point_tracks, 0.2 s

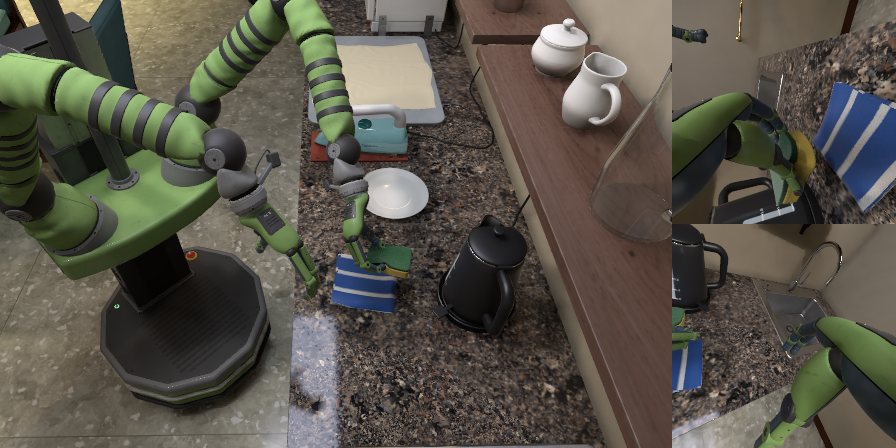R -96 83 902, -1 65 76, 72 53 -45, 118, tips 15 -28 141, 23 110 144, 6 110 144. L 104 72 1101, 62 68 40, 37 -70 61, 49, tips 15 -7 146, 24 -72 145, 6 -71 144. Camera 991, 1 -65 -76
0: (278.2, 226.0, 0.811)
1: (259.1, 247.4, 0.933)
2: (309.2, 290.1, 0.871)
3: (0.015, -0.028, 0.141)
4: (0.023, 0.110, 0.144)
5: (0.006, 0.110, 0.144)
10: (349.0, 218.6, 1.053)
11: (385.8, 243.7, 1.122)
12: (376.2, 266.3, 1.080)
13: (0.015, -0.007, 0.146)
14: (0.024, -0.072, 0.145)
15: (0.006, -0.071, 0.144)

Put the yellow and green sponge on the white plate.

0: (278.0, 226.0, 0.811)
1: (259.0, 247.5, 0.932)
2: (309.1, 290.2, 0.870)
10: (348.4, 201.9, 1.087)
11: (382.5, 225.8, 1.159)
12: (378.1, 243.3, 1.125)
13: (0.015, -0.010, 0.146)
14: (0.023, -0.068, 0.144)
15: (0.006, -0.068, 0.144)
